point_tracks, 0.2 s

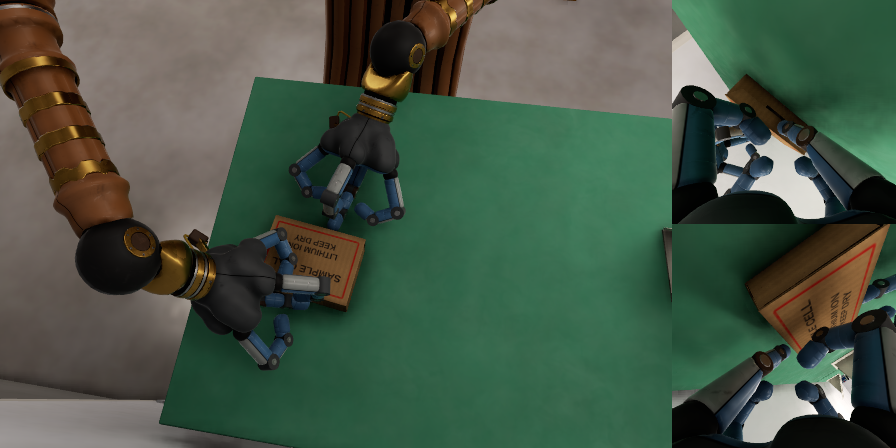R -54 120 665, 62 30 73, 79 -22 -58, 15, tips 0 0 179, 34 0 133, 0 35 132, -34 0 132. L -2 -3 726, -33 90 29, 28 -20 94, 14, tips 0 0 178, 34 0 132, 0 -34 132, -34 0 132. Base. Camera 708, -3 -38 -93
0: (238.5, 285.6, 0.578)
1: (291.2, 302.6, 0.675)
2: (308.1, 299.9, 0.655)
3: (0.000, 0.000, 0.179)
4: (0.034, 0.000, 0.133)
5: (0.000, 0.035, 0.132)
6: (-0.034, 0.000, 0.132)
10: (358.7, 153.3, 0.691)
11: (336.6, 219.2, 0.742)
12: (330.7, 223.2, 0.710)
13: (0.000, 0.000, 0.178)
14: (0.034, 0.000, 0.132)
15: (0.000, -0.034, 0.132)
16: (-0.034, 0.000, 0.132)
base: (0.000, 0.000, 0.000)

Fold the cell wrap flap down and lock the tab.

0: (236.3, 287.4, 0.573)
1: (289.7, 304.2, 0.670)
2: (306.6, 301.6, 0.650)
4: (0.034, 0.000, 0.132)
6: (-0.034, 0.000, 0.133)
10: (358.7, 153.2, 0.691)
11: (336.6, 219.1, 0.742)
12: (330.7, 223.2, 0.710)
14: (0.035, 0.000, 0.132)
